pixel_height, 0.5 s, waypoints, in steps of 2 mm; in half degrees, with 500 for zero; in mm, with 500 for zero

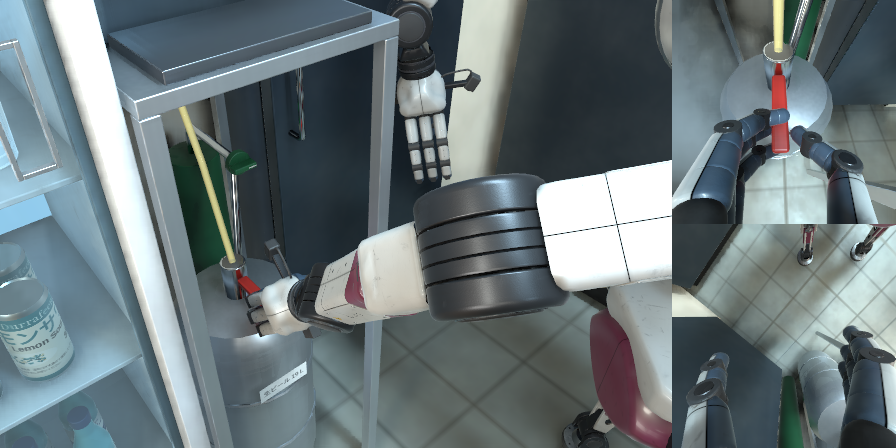R 161 522 881, 23 97 -2, -9 0 -100, 126, tips 0 -75 145, 23 74 147, 0 74 147, -23 74 147. L -107 663 642, -42 68 61, 83 0 56, 21, tips 0 17 144, 23 -3 141, 0 -22 147, -23 -8 144. Camera 1175, -1 62 79, 100 1 0

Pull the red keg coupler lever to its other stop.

R430148327500500500500 L269280281493513535542t500524501i500465506m500482499r500466503
